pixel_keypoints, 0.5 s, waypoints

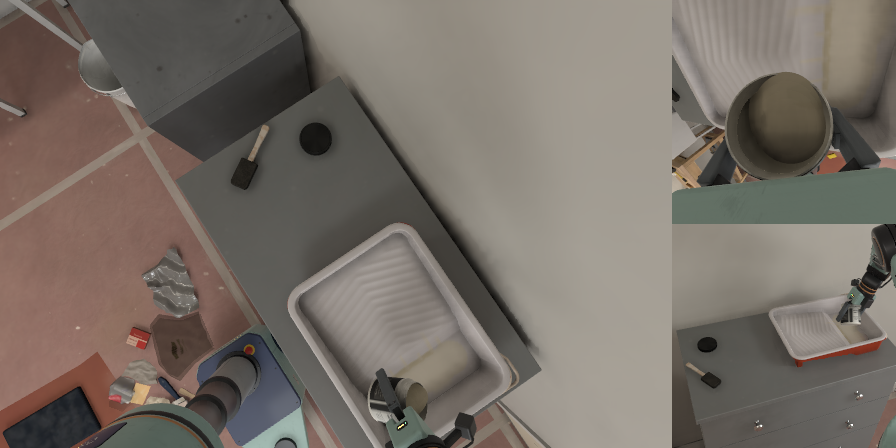R 103 295 574, -16 -26 95, 57 76 31, 70. Camera 719, 0 -8 -100

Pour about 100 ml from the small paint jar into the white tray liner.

R595832508544726497563765501
